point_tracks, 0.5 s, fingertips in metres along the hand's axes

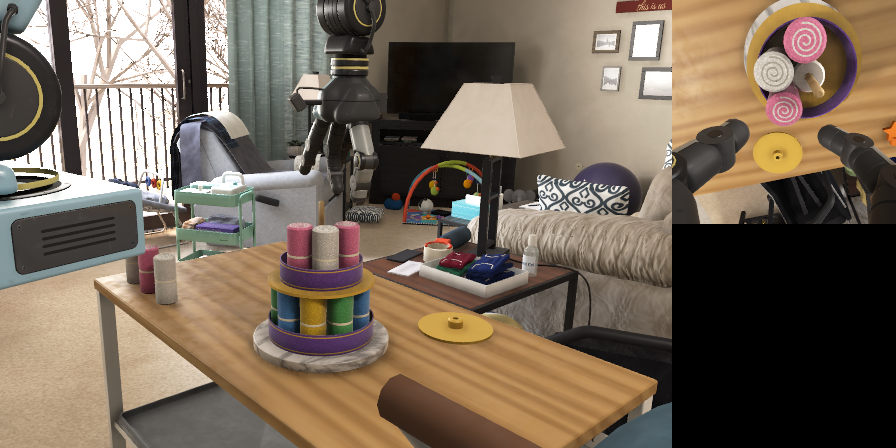R 19 -63 1018, -1 97 24, -38 -23 90, 60, tips 0 -43 175, 30 125 157, 0 41 178, -30 124 157. Camera 473, 1 -97 -24
0: (347.9, 111.5, 0.988)
1: (356.5, 189.4, 0.982)
2: (337.2, 180.9, 1.053)
3 thumb: (0.000, -0.043, 0.175)
4 index: (0.030, 0.125, 0.157)
5 middle: (0.000, 0.041, 0.178)
6 ring: (-0.030, 0.124, 0.157)

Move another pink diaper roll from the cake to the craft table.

0: (347.5, 119.5, 0.991)
1: (356.6, 197.3, 0.984)
2: (337.3, 188.4, 1.057)
4 index: (0.030, 0.124, 0.157)
